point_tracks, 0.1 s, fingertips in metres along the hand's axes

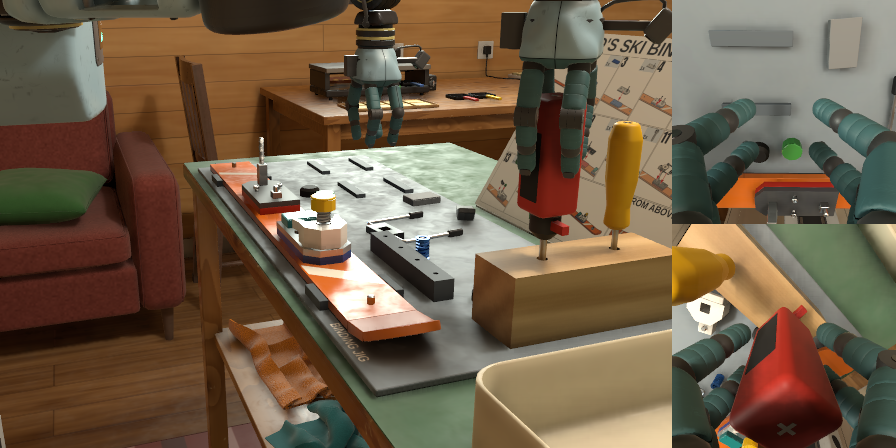R 198 -65 662, 1 95 31, -40 29 -87, 46, tips 19 -31 131, 19 31 131, -19 31 131, -19 -31 131. L 60 -143 1153, 0 95 30, 34 28 -90, 39, tips 19 28 131, 19 -28 131, -19 -28 131, -19 28 131. Base. Camera 1140, 0 -95 -30
0: (563.5, 14.5, 0.625)
1: (557.4, 144.4, 0.691)
2: (547.1, 159.2, 0.634)
3 thumb: (0.019, -0.031, 0.131)
4 index: (0.019, 0.031, 0.131)
5 middle: (-0.019, 0.031, 0.131)
6 ring: (-0.019, -0.031, 0.131)
10: (374.1, 55.3, 1.116)
11: (380.4, 136.1, 1.126)
12: (365.9, 129.6, 1.179)
13 thumb: (0.019, 0.028, 0.131)
14 index: (0.019, -0.028, 0.131)
15 middle: (-0.019, -0.028, 0.131)
16 ring: (-0.019, 0.028, 0.131)
base: (0.000, 0.000, 0.000)

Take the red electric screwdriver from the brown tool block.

0: (561.1, 33.2, 0.629)
1: (555.4, 160.3, 0.696)
2: (544.9, 176.9, 0.638)
3 thumb: (0.019, -0.031, 0.130)
4 index: (0.019, 0.032, 0.131)
10: (374.1, 55.3, 1.116)
11: (380.5, 136.1, 1.126)
12: (365.8, 129.6, 1.180)
14 index: (0.019, -0.029, 0.131)
